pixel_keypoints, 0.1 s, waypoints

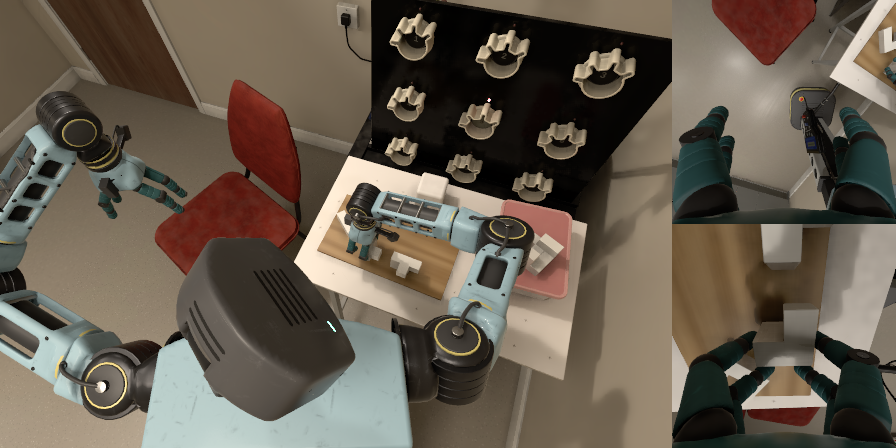R 78 57 1073, 6 48 88, -44 80 -41, 47, tips 19 -32 131, 19 32 131, -19 19 129, -19 -19 129. L -370 -41 760, 8 49 87, 100 -7 -5, 112, tips 19 66 131, 19 -66 131, -19 -66 131, -19 66 131. Base. Camera 1020, -8 -49 -87

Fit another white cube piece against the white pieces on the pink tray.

R527501511531521507523543513t500504500i500491498m500504501r500496501 L275410499344463500278471500 B500500500
